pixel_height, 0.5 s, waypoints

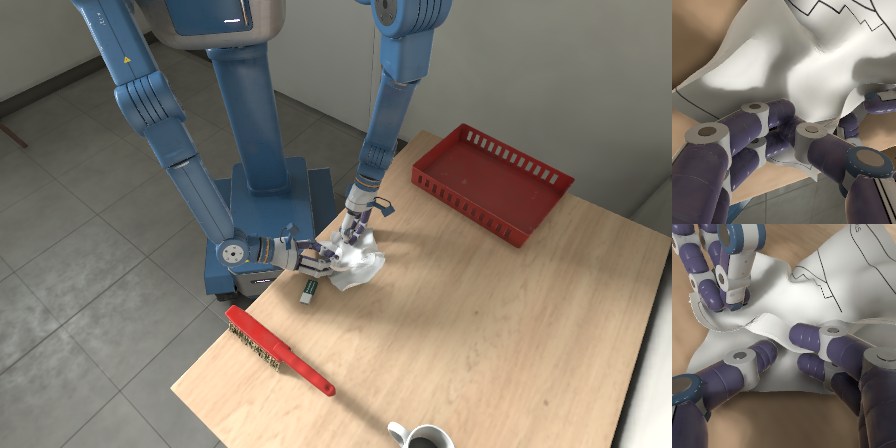R -27 782 493, 91 40 12, 24 -26 -94, 10, tips 0 -13 143, 12 12 144, -12 17 146. L 18 781 551, -28 89 -36, -54 -45 -71, 0, tips 0 4 144, 12 -1 146, -12 -2 146. Camera 799, -1 80 61, 100 2 0

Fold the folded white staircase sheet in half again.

R330257014501500501504t500496502i500502502m500498500 L348238015t500492496i500507497m500506498
